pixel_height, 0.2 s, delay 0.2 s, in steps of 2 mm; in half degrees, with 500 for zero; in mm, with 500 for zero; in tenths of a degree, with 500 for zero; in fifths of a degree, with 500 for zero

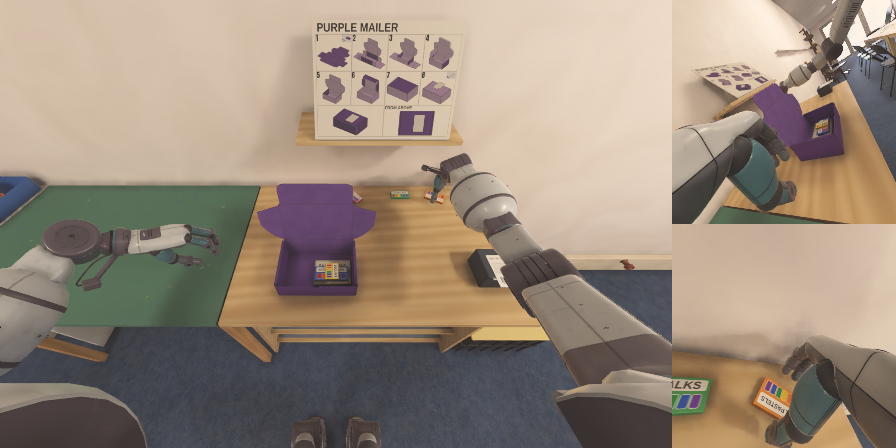R 449 705 779, 0 100 4, 49 -4 87, 84, tips 21 6 153, 30 110 154, 5 110 155. L -376 566 358, 33 93 18, -82 38 -44, 35, tips 22 -30 153, 30 -86 154, 6 -86 154. Base. Head 0 50. Camera 1543, 0 77 64, 100 0 0

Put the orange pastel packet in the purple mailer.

R434194409495500500501t500500500i500500500m500500500 L204254488500500500501t500500500i500500500m500500500 B500500500
